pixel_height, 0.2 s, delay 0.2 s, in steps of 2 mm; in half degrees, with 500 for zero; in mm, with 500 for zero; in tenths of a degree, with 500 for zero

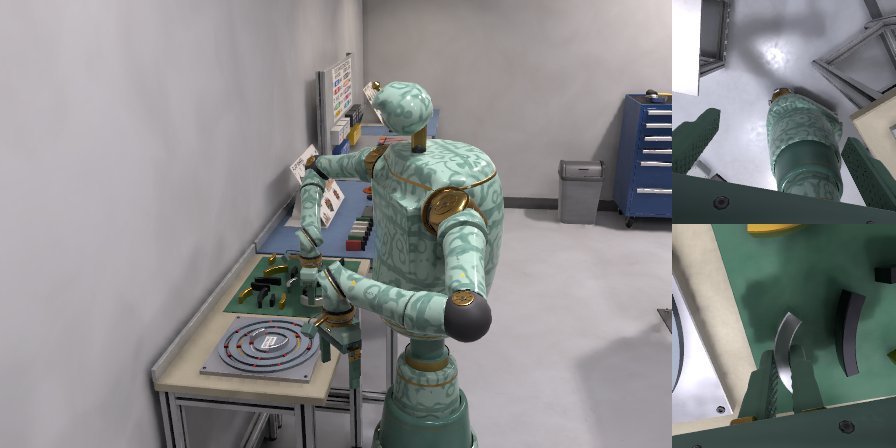R -100 909 1758, 0 100 0, 16 0 99, 13. L -14 781 1178, 0 100 0, -52 0 86, 110. Base. Camera 1804, -1 35 94, 100 3 0

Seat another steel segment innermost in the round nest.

R308293464500459500487 L339368512 B500500500
